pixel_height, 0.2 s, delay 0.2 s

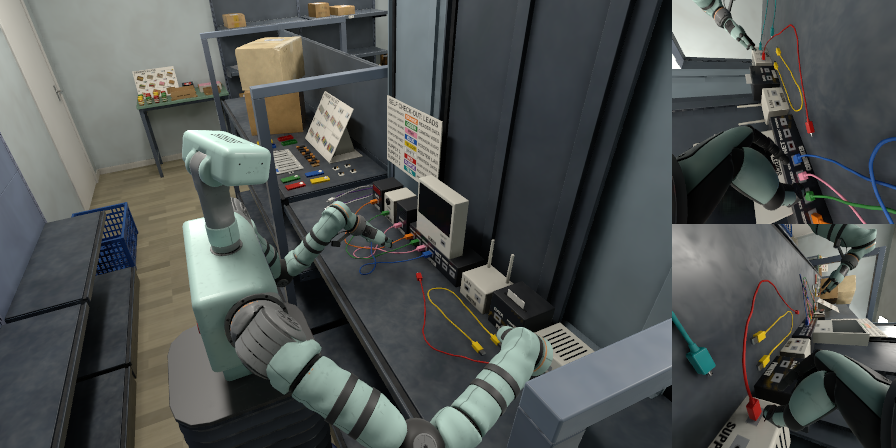R 383 796 666, 59 77 24, -37 0 93, 14, tips 13 21 104, 13 58 105, 5 37 62. L 105 770 1086, 40 72 57, -81 0 58, 17, tips 13 -19 104, 13 -60 105, 5 -37 62. Base. Camera 882, -4 53 85, 100 7 0

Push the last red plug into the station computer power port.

R518347086500500500501t500500500i500499500m500500500 L400250101500468499500t500500500i500500500m500500500 B500500500
